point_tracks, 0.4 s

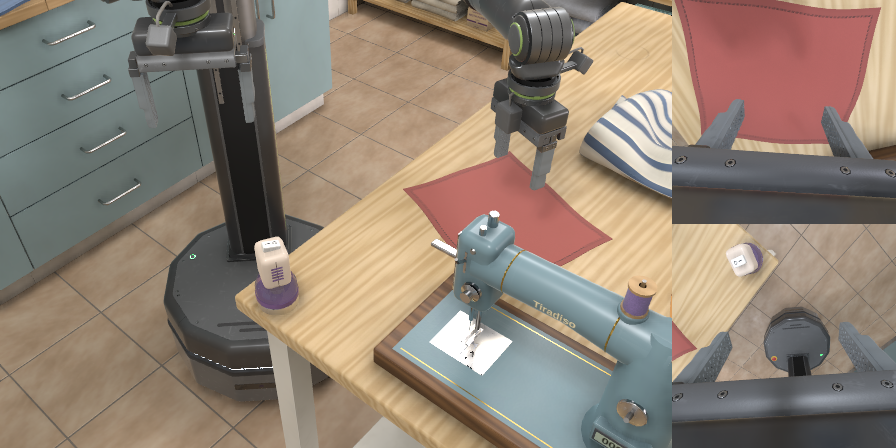R -169 -138 871, 4 74 67, -100 6 -1, 110. L 274 -89 1046, 4 74 67, 43 59 -68, 79. Camera 752, -4 -74 -67
0: (181.6, 22.2, 0.790)
1: (251.6, 109.3, 0.871)
2: (147.0, 115.3, 0.870)
10: (530.1, 93.9, 0.966)
11: (539.0, 181.7, 1.012)
12: (498.7, 146.2, 1.080)

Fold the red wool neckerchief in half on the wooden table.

0: (181.5, 22.1, 0.790)
1: (251.6, 109.2, 0.871)
2: (147.0, 115.3, 0.870)
10: (522.8, 106.8, 0.985)
11: (531.8, 192.4, 1.032)
12: (492.7, 156.9, 1.099)
